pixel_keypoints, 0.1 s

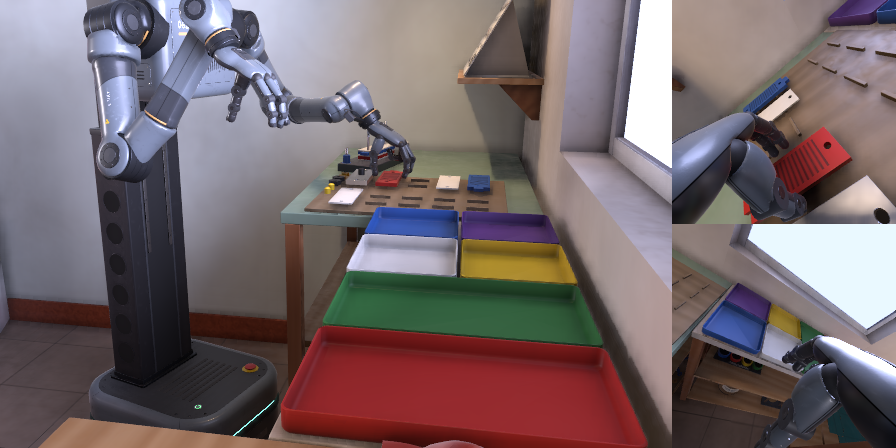R -153 -205 1270, 0 96 28, 88 13 -46, 96, tips 17 -13 122, 29 106 123, 6 107 125, -18 107 121. L 145 -141 1770, 0 96 28, -98 -6 20, 63, tips 17 -7 123, 27 -87 125, 6 -87 125, -13 -40 67. Base. Camera 1198, 0 -96 -28

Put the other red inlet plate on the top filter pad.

R418244500 L554360502539425501566427502t500497500i500503500m500503500r500500500 B500500500
